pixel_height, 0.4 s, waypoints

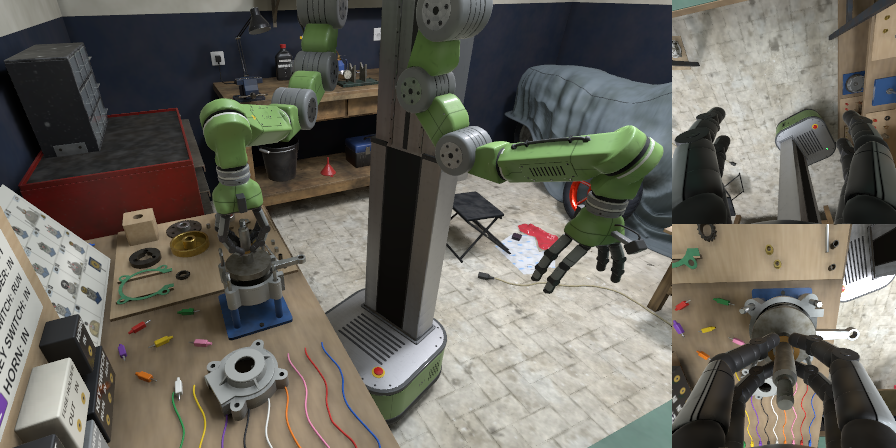R -194 459 670, 0 100 0, 92 -1 40, 9, tips 19 -12 146, 18 13 145, -18 12 145, -18 -14 146. L 471 488 594, 0 100 0, -98 0 -20, 126, tips 18 74 147, 18 -74 147, -18 -74 147, -18 74 147. Base. Camera 645, 0 52 85, 100 1 0

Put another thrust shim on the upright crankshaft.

R246254159500500500491t500502499i500495498m500495498r500506498 L576275157 B501500500
